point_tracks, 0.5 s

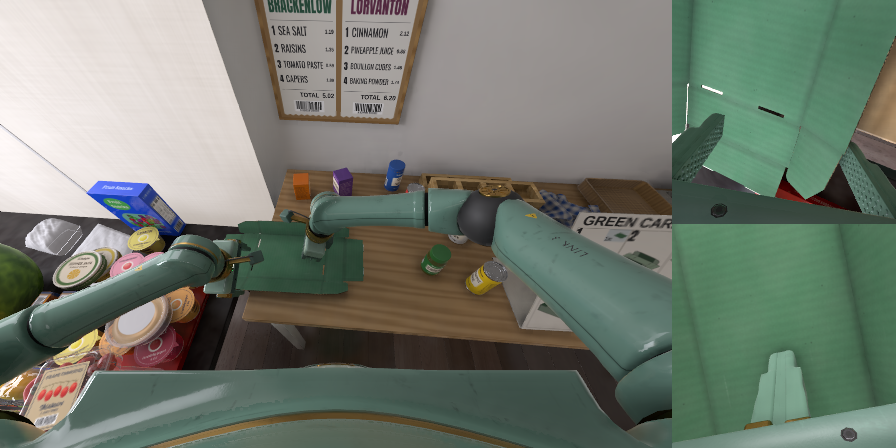R -86 85 645, -34 53 77, 4 -81 58, 0. L -244 120 585, 1 27 96, -4 96 -27, 101. Base. Head 0 54. Camera 589, 0 -58 -81
0: (316.7, 231.6, 0.552)
1: (304.6, 255.7, 0.639)
2: (305.4, 249.5, 0.651)
10: (217.5, 264.9, 0.469)
11: (237.7, 293.2, 0.569)
12: (244.8, 246.1, 0.601)
base: (0.000, 0.000, 0.000)
head: (-0.001, 0.948)

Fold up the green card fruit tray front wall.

0: (317.0, 233.3, 0.559)
1: (305.2, 257.1, 0.646)
2: (306.0, 250.9, 0.657)
10: (217.2, 258.4, 0.467)
11: (237.8, 287.9, 0.566)
12: (244.8, 241.1, 0.599)
